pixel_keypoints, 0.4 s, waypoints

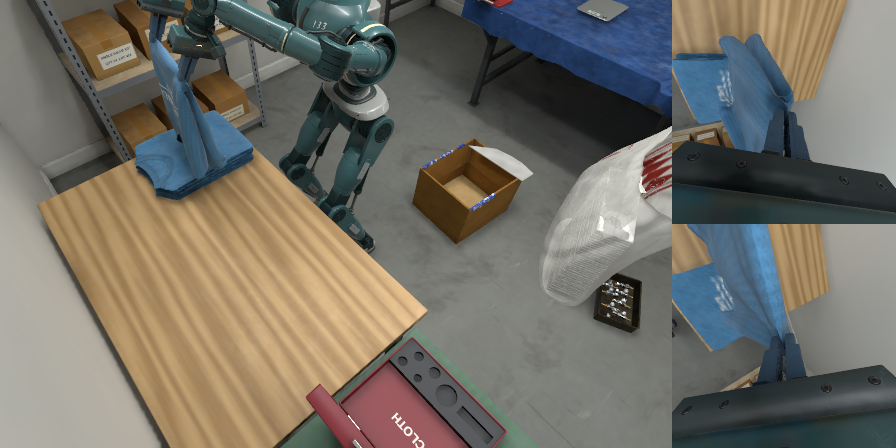R -507 -522 1188, -39 75 54, -73 11 -68, 6. L -388 -377 1079, -49 62 62, -73 11 -68, 4. Base. Camera 1871, 0 -60 -80

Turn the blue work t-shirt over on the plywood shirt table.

R327156500326223503314220498 L361216500345277502351278497 B513449525
